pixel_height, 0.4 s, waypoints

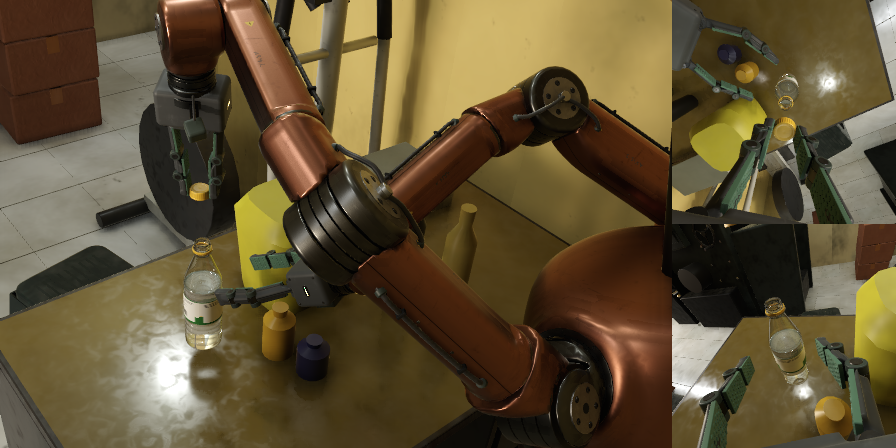R -76 815 968, -78 47 40, 46 0 89, 89. L -148 657 999, 2 98 18, -100 0 9, 30. Camera 989, 5 58 81, 100 -9 0

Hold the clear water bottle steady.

R228283148500500500500 L199181332500500500494
